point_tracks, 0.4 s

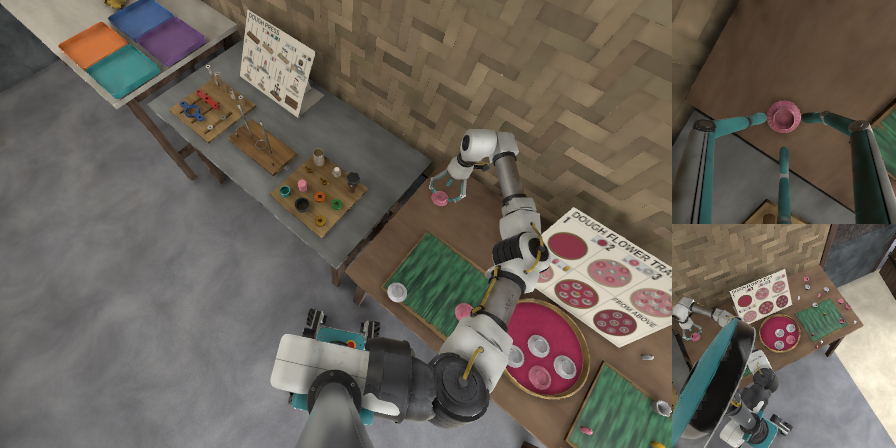R 420 -127 1156, -1 39 92, -55 77 -33, 61, tips 0 -37 200, 32 18 199, -32 19 199. Base. Camera 1078, 0 -39 -92
0: (455.1, 173.4, 1.046)
1: (447.9, 182.7, 1.170)
2: (439.0, 198.1, 1.143)
3: (0.000, -0.037, 0.200)
4: (0.032, 0.018, 0.199)
5: (-0.032, 0.019, 0.199)
base: (0.000, 0.000, 0.000)

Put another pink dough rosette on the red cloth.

0: (454.5, 174.2, 1.051)
1: (447.5, 183.3, 1.175)
2: (438.6, 198.7, 1.148)
4: (0.032, 0.019, 0.199)
5: (-0.033, 0.019, 0.199)
